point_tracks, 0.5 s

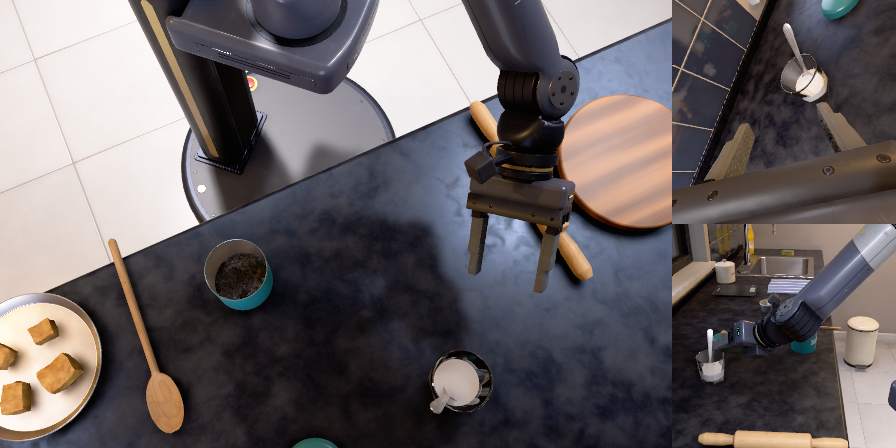R 209 59 752, -7 96 28, -83 -22 52, 71. Camera 899, 0 -30 -95
0: (522.2, 175.1, 0.719)
1: (544.1, 281.3, 0.729)
2: (471.2, 262.1, 0.776)

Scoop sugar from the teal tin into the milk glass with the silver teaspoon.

0: (489.6, 283.1, 0.665)
1: (552.9, 366.3, 0.690)
2: (489.6, 372.1, 0.723)
